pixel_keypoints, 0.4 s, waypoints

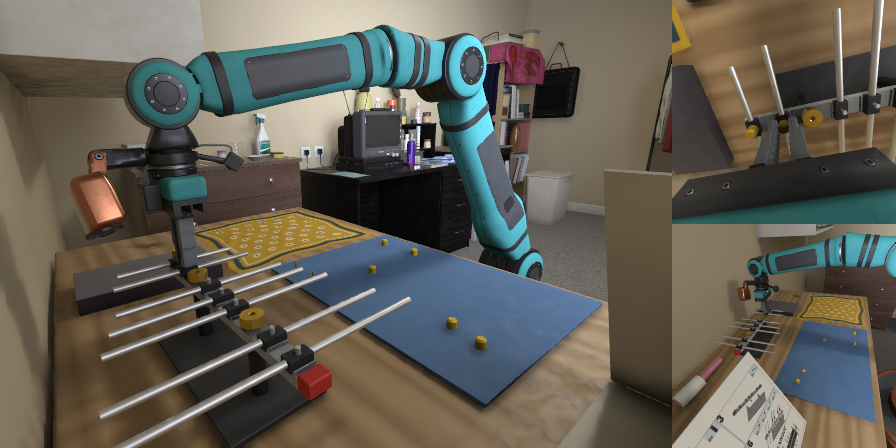R -222 48 527, 3 96 27, 66 19 -73, 14. Base. Camera 303, -3 -96 -27

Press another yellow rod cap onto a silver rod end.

R339433504349550494354555513 B500500500
